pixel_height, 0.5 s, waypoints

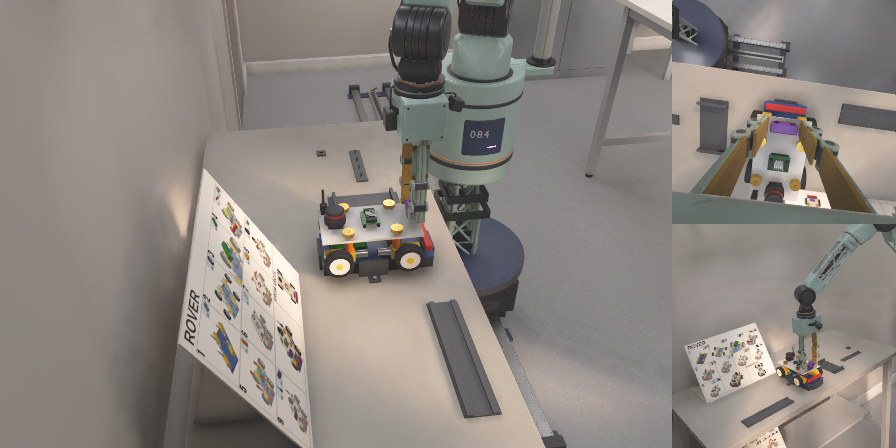R 136 668 1008, 0 100 0, 11 0 -99, 61. Base. Camera 798, -2 58 81, 100 3 0

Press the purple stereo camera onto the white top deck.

R402179185500500501532 B500500500
